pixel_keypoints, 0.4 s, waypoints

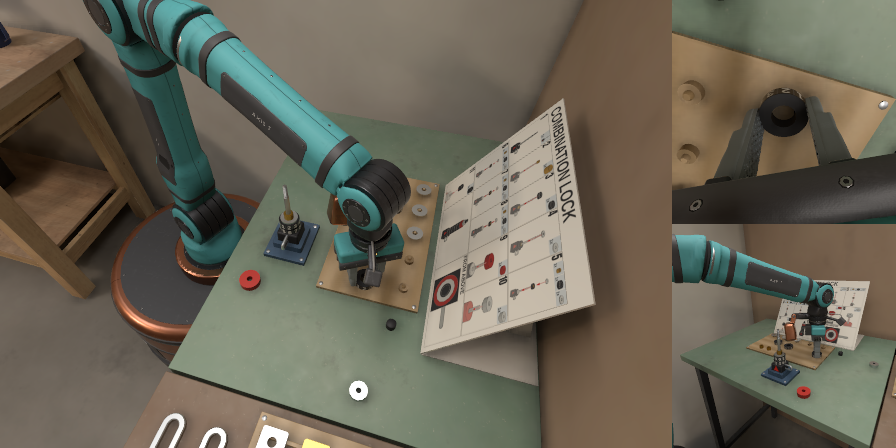R 55 99 733, 0 63 78, -97 18 -15, 38. Camera 655, 0 -63 -78

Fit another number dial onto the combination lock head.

R532500458541557463514565464
